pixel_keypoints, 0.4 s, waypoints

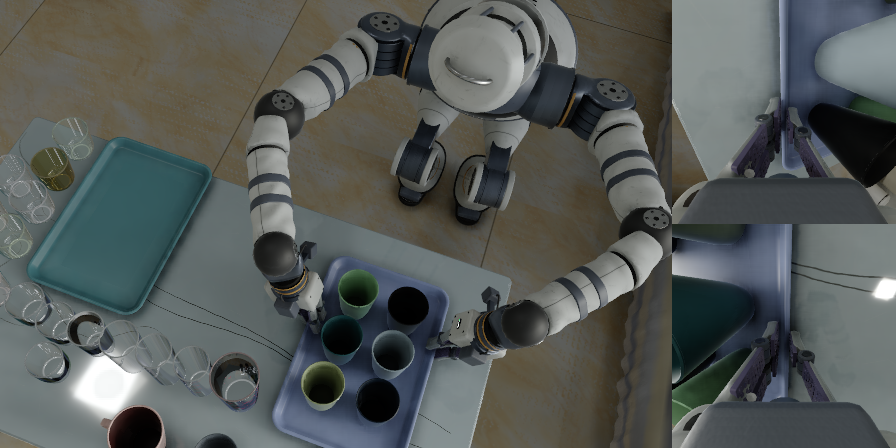R -45 171 1190, 21 54 82, -92 -18 35, 13. L 184 219 1174, -43 30 85, -84 -48 -26, 7. Camera 1157, 5 -47 -88

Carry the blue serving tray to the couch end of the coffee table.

R458593499486642498463632502 L640663500590670498609687502
